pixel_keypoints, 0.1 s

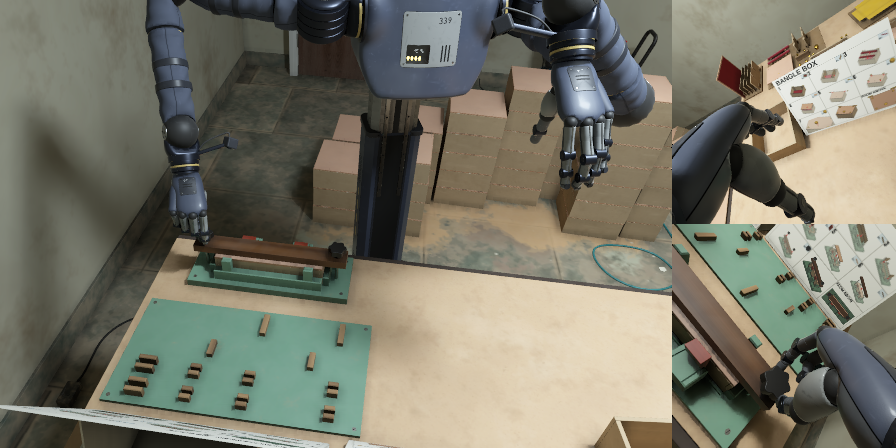R -294 20 1197, -3 76 65, 22 63 -74, 12, tips 4 29 123, 21 68 125, 6 45 69, -10 41 62, -21 40 56. L 322 -99 812, -3 76 65, -14 -65 75, 96, tips 15 12 123, 21 -106 124, 4 -106 125, -13 -107 122, -28 -104 102. Base. Camera 902, 3 -76 -65

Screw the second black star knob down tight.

R359445500367506496367515504t513508498i495491498m500500499r500500500l500500500 L740288501699368501732433501 B500500500
